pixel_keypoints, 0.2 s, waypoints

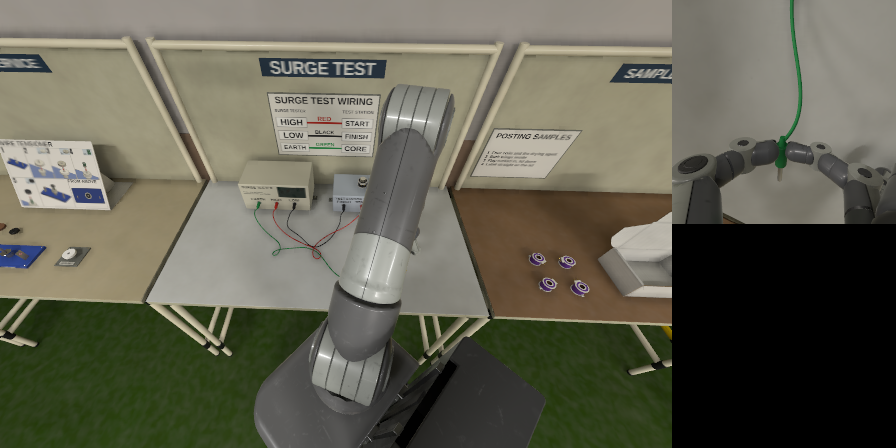R 245 84 1016, 10 57 82, -65 -58 48, 6, tips 0 -18 157, 30 126 155, 0 11 160, -30 119 162. Base. Head -45 50. Camera 895, 0 -64 -77

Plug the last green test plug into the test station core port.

R556490534554517537551515529t500510495i500500500m500483490r500505495 B500500500 E500500
